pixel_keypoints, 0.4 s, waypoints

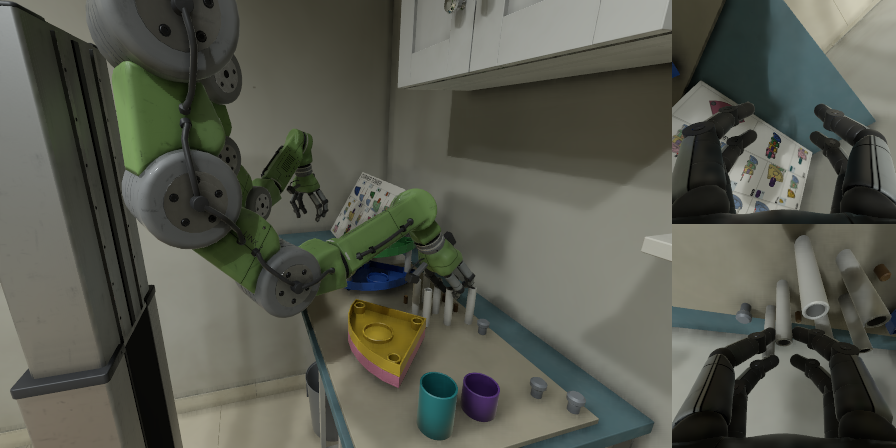R 278 145 775, 51 68 52, -50 -25 83, 15, tips 18 -15 147, 18 16 147, -18 15 147, -18 -14 147. L -89 -35 1171, 12 88 45, -84 -16 53, 66, tips 18 41 147, 18 -41 147, -18 -41 147, -18 41 147. Base. Camera 478, 0 -96 -29

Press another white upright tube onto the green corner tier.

R600542499621593507614588492t500514493i500479490m500481491r500519490 L469436500t500500500i500500500m500500500r500500500
